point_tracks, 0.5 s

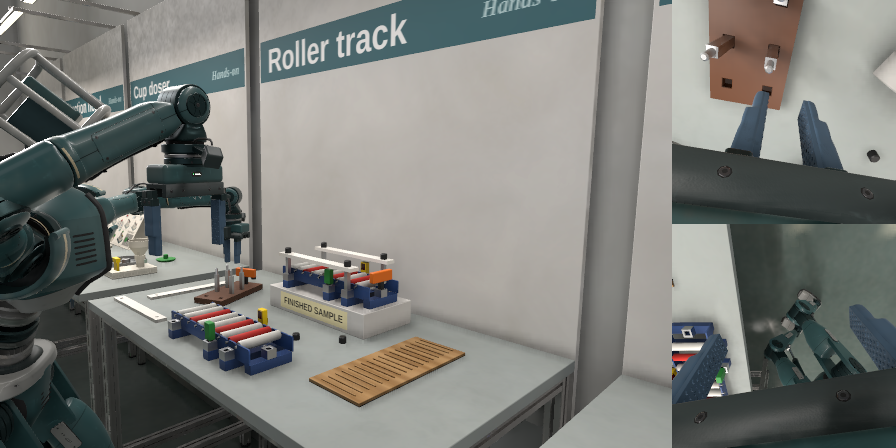R -232 28 764, -1 99 13, -56 10 -82, 110. L -343 116 1606, -1 99 13, 91 6 -42, 28. Base. Camera 468, 1 -99 -13
0: (184.9, 164.0, 0.748)
1: (218.9, 235.7, 0.817)
2: (151.6, 246.9, 0.711)
10: (230.7, 222.1, 1.591)
11: (237.2, 258.9, 1.596)
12: (225.4, 257.5, 1.616)
base: (0.000, 0.000, 0.000)

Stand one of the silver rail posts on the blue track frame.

0: (185.0, 164.2, 0.749)
1: (218.9, 235.8, 0.817)
2: (151.7, 247.0, 0.711)
10: (229.1, 225.7, 1.617)
11: (235.7, 261.7, 1.623)
12: (223.9, 260.4, 1.642)
